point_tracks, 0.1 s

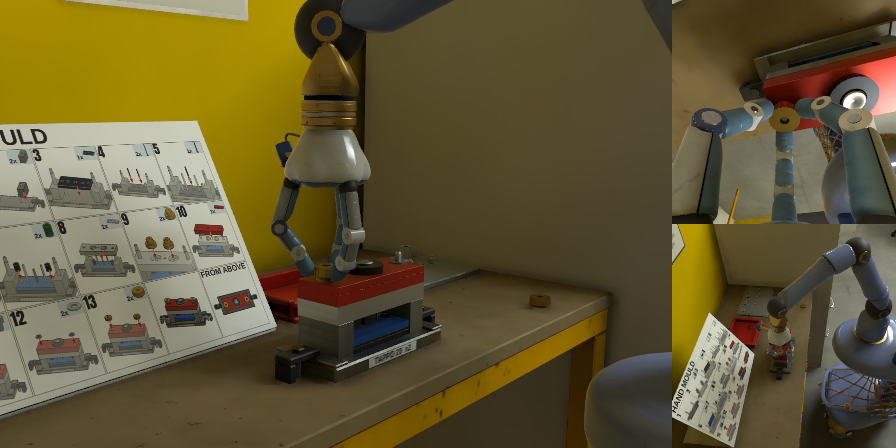R -11 44 831, -2 99 17, 100 1 8, 25, tips 0 -20 146, 18 10 146, -18 10 146. Base. Camera 295, 1 -99 -16
0: (326.9, 154.0, 0.811)
1: (304.8, 263.2, 0.829)
2: (345.3, 263.3, 0.833)
3: (0.000, -0.020, 0.146)
4: (0.018, 0.010, 0.146)
5: (-0.018, 0.010, 0.146)
base: (0.000, 0.000, 0.000)

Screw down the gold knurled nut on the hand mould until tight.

0: (326.8, 153.8, 0.811)
1: (304.6, 263.7, 0.825)
2: (345.0, 262.3, 0.836)
3: (0.000, -0.021, 0.146)
4: (0.019, 0.010, 0.146)
5: (-0.019, 0.011, 0.146)
